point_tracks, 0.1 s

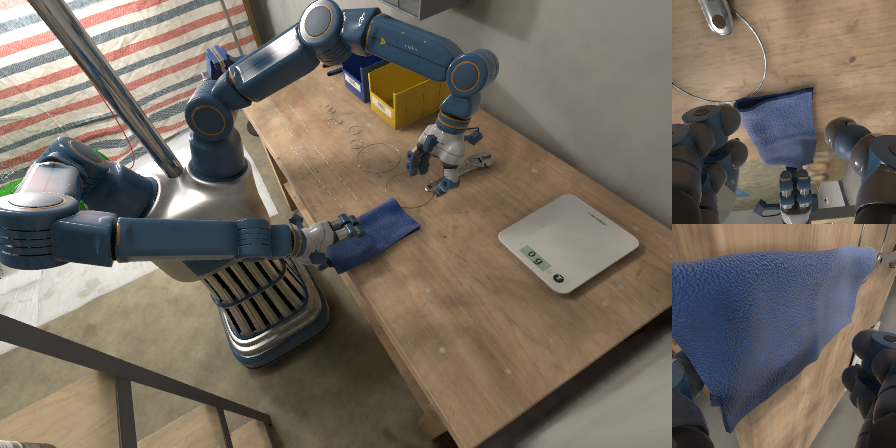R 14 49 729, 78 8 62, 48 -71 -51, 90, tips 0 -57 116, 15 55 117, -15 55 117. L 205 -103 703, -14 72 68, 41 66 -63, 56, tips 0 40 116, 15 -38 117, -15 -38 117. Camera 642, -14 -59 -80
0: (296.2, 242.2, 0.654)
1: (329.8, 260.6, 0.757)
2: (353.8, 227.6, 0.701)
3: (0.000, -0.057, 0.116)
4: (0.015, 0.055, 0.117)
5: (-0.015, 0.055, 0.117)
10: (450.1, 124.6, 0.622)
11: (439.7, 186.0, 0.679)
12: (419.2, 166.2, 0.727)
13: (0.000, 0.040, 0.116)
14: (0.015, -0.038, 0.117)
15: (-0.015, -0.038, 0.117)

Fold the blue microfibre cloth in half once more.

0: (294.2, 240.1, 0.647)
1: (328.4, 258.9, 0.750)
2: (352.6, 225.4, 0.694)
4: (0.015, 0.055, 0.118)
5: (-0.015, 0.055, 0.118)
